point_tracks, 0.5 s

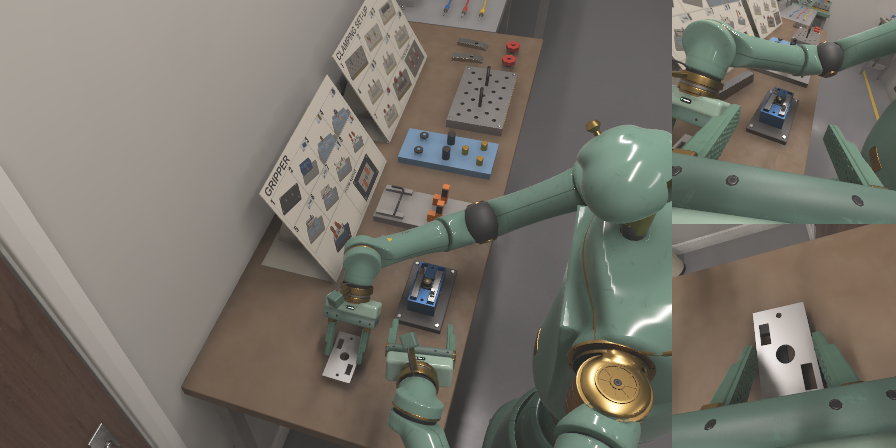R 18 272 1334, -17 97 15, -94 -21 27, 59. L 159 195 1169, 17 -49 85, 99 8 -15, 90. Base. Camera 1219, -7 -65 -76
0: (353.6, 297.8, 1.316)
1: (361.2, 357.3, 1.323)
2: (325.8, 347.4, 1.344)
10: (417.5, 373.8, 1.067)
11: (451.6, 331.7, 1.161)
12: (391.8, 325.4, 1.177)
base: (0.000, 0.000, 0.000)

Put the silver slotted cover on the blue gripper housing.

0: (354.2, 290.2, 1.298)
1: (359.5, 350.0, 1.306)
2: (328.1, 341.2, 1.325)
